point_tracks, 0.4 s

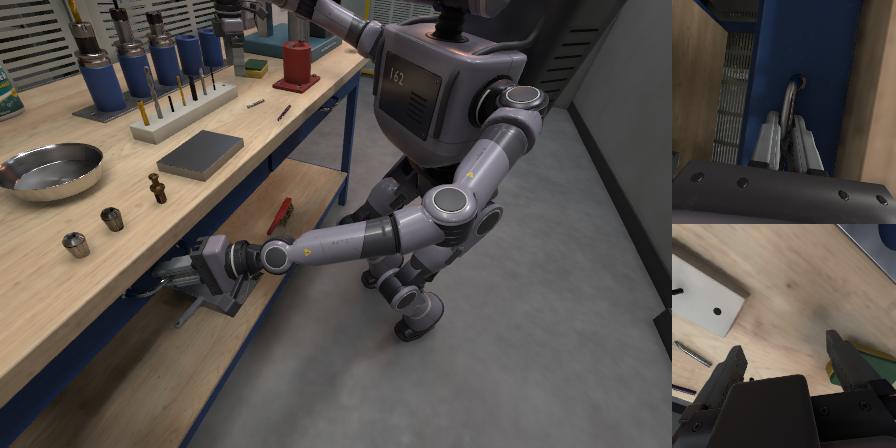R -290 -456 946, -6 75 66, -43 -62 66, 94. L -299 88 574, -98 18 7, -19 -81 -56, 15. Camera 1260, 6 -75 -66
0: (228.4, 16.4, 0.867)
1: (239.3, 71.0, 0.908)
2: (230.3, 59.3, 0.983)
10: (230.1, 261.8, 0.566)
11: (159.6, 266.1, 0.565)
12: (169.2, 280.5, 0.584)

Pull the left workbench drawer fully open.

10: (236.0, 263.9, 0.563)
11: (167.2, 271.4, 0.566)
12: (172.6, 279.7, 0.577)
